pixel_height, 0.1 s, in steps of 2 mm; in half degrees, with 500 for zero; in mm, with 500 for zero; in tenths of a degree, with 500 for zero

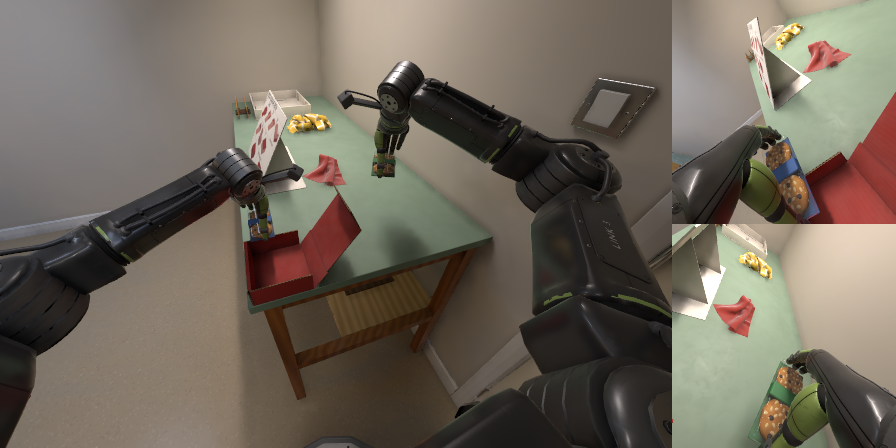R 118 292 589, 0 100 1, 18 -1 98, 96, tips 15 -18 120, 21 113 121, 4 112 122, -12 111 120, -28 104 102. L -187 398 475, 0 100 0, 31 1 -95, 96, tips 15 17 120, 21 -113 120, 4 -112 123, -12 -112 119, -29 -103 103. Base. Camera 1373, 0 65 76, 100 0 0

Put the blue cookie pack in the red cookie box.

R379161538499500500500t497511502i500486505m500496501r501493502 L263219486499500500500t498489502i500511504m500508501r501507502l500500500 B502500500
